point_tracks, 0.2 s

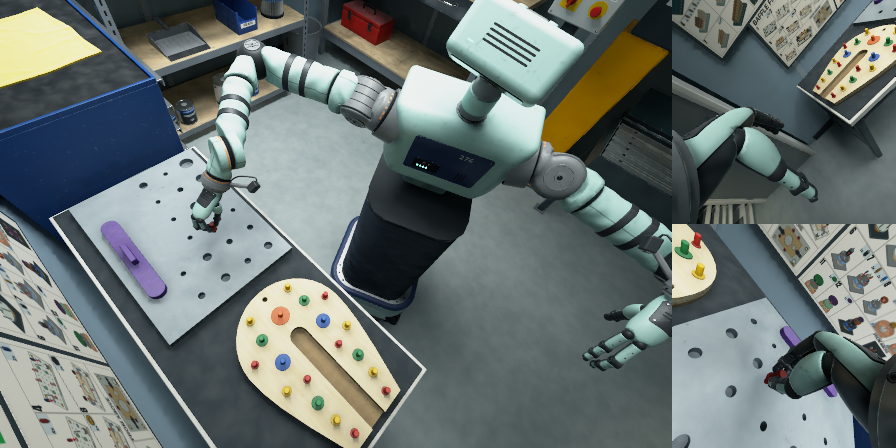R -311 5 765, -14 53 84, -60 63 -49, 5, tips 13 28 104, 17 46 105, 3 45 105. L 446 189 511, -13 53 84, 70 -55 45, 81, tips 13 10 103, 18 -89 104, 3 -90 105. Base. Camera 794, 13 -53 -84
0: (199.6, 196.4, 0.664)
1: (214.9, 221.9, 0.771)
2: (207.0, 228.2, 0.759)
3: (0.013, 0.028, 0.104)
4: (0.017, 0.046, 0.105)
5: (0.003, 0.045, 0.105)
10: (677.0, 316.4, 0.410)
11: (609.4, 315.4, 0.534)
12: (590.8, 358.3, 0.488)
13: (0.013, 0.010, 0.103)
14: (0.018, -0.089, 0.104)
15: (0.003, -0.090, 0.105)
base: (0.000, 0.000, 0.000)

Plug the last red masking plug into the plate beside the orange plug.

0: (212.1, 211.4, 0.648)
1: (225.3, 236.1, 0.754)
2: (219.3, 241.7, 0.744)
3: (0.013, 0.035, 0.102)
4: (0.018, 0.042, 0.103)
5: (0.004, 0.042, 0.103)
10: (677.0, 316.6, 0.410)
11: (609.3, 315.5, 0.534)
12: (590.6, 358.3, 0.488)
